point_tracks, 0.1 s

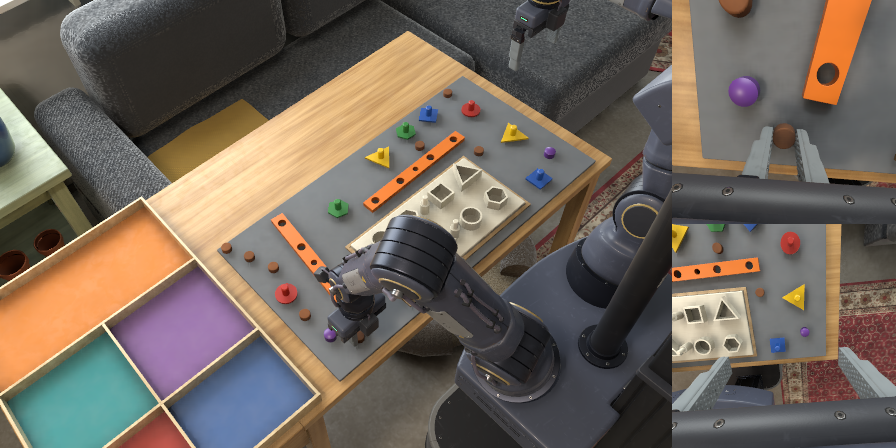R 408 -360 1349, 7 58 81, 75 -56 34, 110. L 47 225 1326, 7 58 81, 75 -57 34, 22. Base. Camera 1233, -7 -58 -81
0: (543.5, -1.3, 1.252)
1: (512.0, 64.0, 1.328)
2: (553.1, 34.1, 1.371)
10: (355.4, 305.5, 1.229)
11: (365.7, 327.4, 1.333)
12: (350.4, 340.4, 1.319)
base: (0.000, 0.000, 0.000)

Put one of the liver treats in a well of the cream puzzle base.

0: (543.5, -1.3, 1.253)
1: (512.0, 63.9, 1.328)
2: (553.0, 34.1, 1.372)
10: (355.7, 303.7, 1.224)
11: (365.5, 326.2, 1.328)
12: (351.1, 338.5, 1.315)
